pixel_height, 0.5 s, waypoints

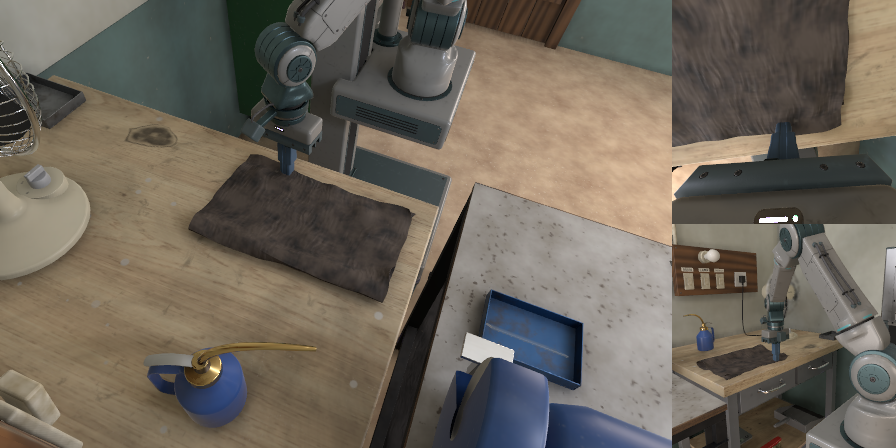R -44 574 565, 0 100 -1, -90 0 44, 0. Camera 590, 6 79 60, 100 -8 0

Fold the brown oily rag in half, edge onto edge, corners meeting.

R280154045500510500516
